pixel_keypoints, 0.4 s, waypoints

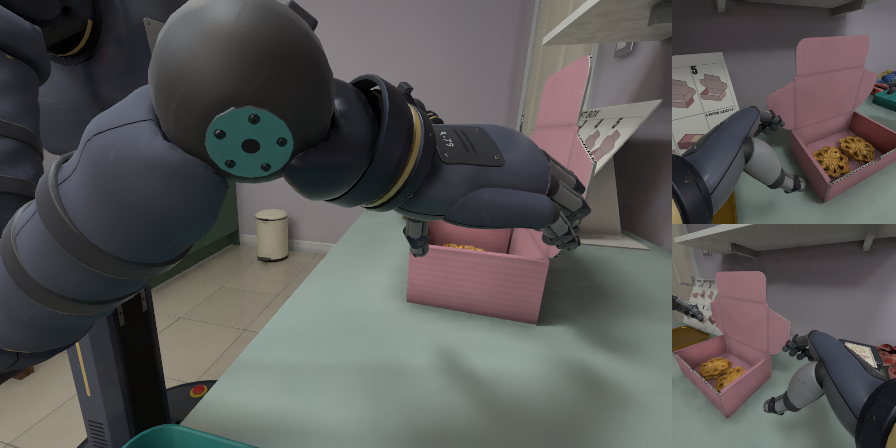R 120 2 287, 32 52 79, 93 -32 -16, 83, tips 15 -2 124, 21 96 126, 4 96 125, -13 96 122, -27 97 106. L 239 -94 631, -8 91 -41, -88 13 46, 89, tips 15 5 124, 21 -99 125, 4 -98 125, -13 -99 122, -28 -99 105. Base. Camera 1011, 1 -96 -27

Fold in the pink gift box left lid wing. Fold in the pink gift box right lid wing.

R625375530582524548698483504t500500500i500500500m500500500r500500500l500500500 L622361556599434533660411533t500501500i500499500m500500500r500500500l500500500 B500500500
